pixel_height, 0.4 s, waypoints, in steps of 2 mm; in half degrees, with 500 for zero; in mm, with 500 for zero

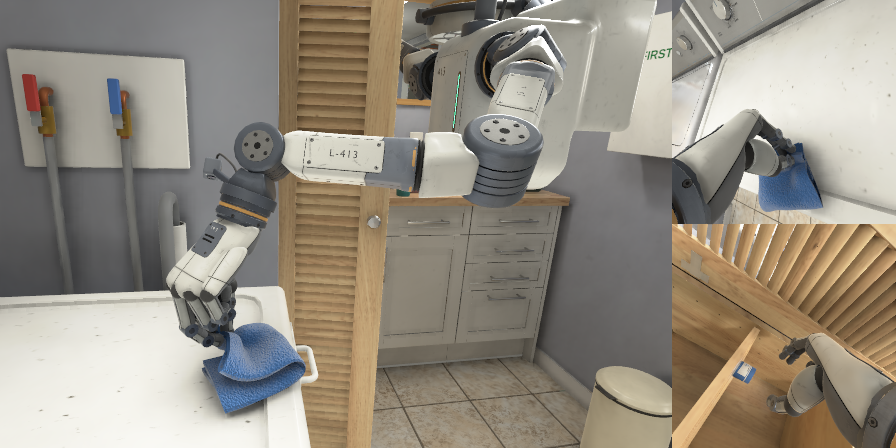R -143 86 1127, -98 12 -16, 16 1 -99, 59, tips 15 10 124, 24 84 126, 6 83 125, -10 40 66, -22 39 59. L -136 262 450, 14 98 14, 69 -20 70, 1, tips 13 -35 126, 24 -49 125, 5 -52 126, -9 -41 57, -21 -40 52. Camera 1256, 1 26 96, 100 -4 0

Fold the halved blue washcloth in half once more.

R280141585500501500501t500499500i500500500m500500500r500500500l500500500 L223324496512510487499t502483495i498507497m500509495r500500499l500499498
